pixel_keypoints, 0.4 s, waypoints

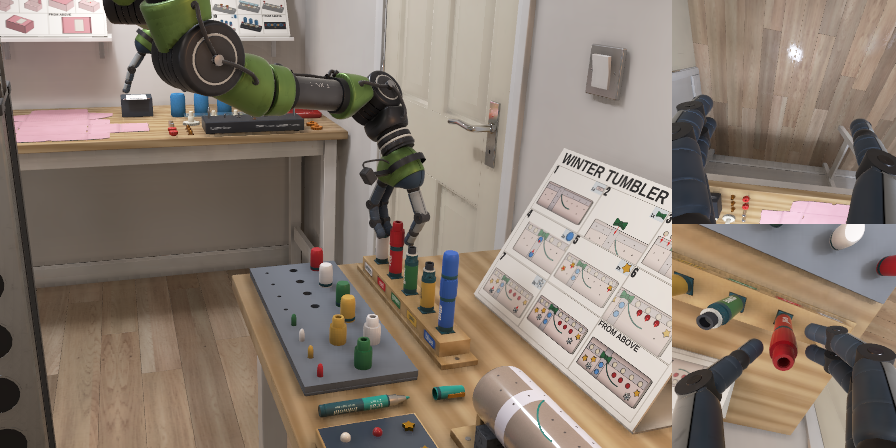R 107 15 1228, -3 94 33, -68 -26 69, 40, tips 0 -29 146, 12 28 146, -12 28 147. L -478 -364 1859, -2 94 33, -93 10 -35, 126, tips 0 75 145, 12 -74 147, -12 -74 147. Base. Camera 519, 2 -94 -33

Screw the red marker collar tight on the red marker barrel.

R564412500575512515544510485t500500499i500500500m500500500 L317225500292295500348293500 B500500500
